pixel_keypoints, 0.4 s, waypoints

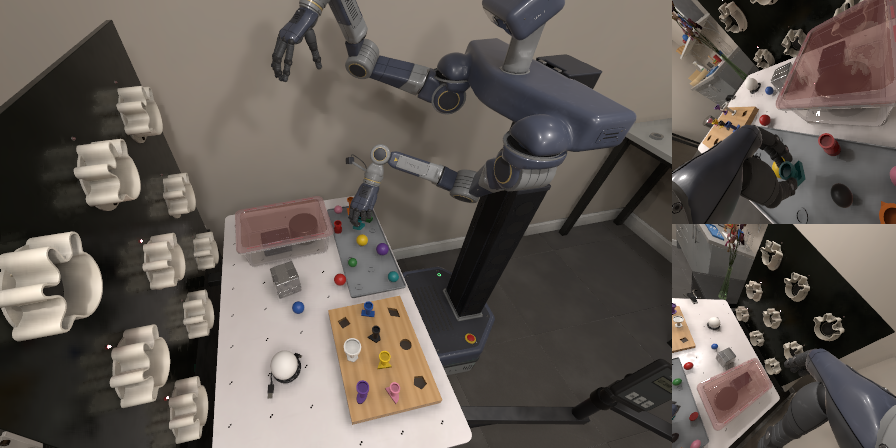R -92 -410 858, 3 71 70, -75 48 -45, 96, tips 15 -12 123, 21 106 124, 4 106 125, -13 107 122, -28 104 102. L 81 -17 1145, 3 71 71, 52 -61 60, 21, tips 15 -29 124, 24 -65 125, 7 -64 125, -10 -40 62, -21 -39 56. Base. Camera 881, -3 -71 -70

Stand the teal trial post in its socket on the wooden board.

R460193499t500500500 L530462425531500427527506436t500493498i500502500m500505499r500499497l499498497 B500500500
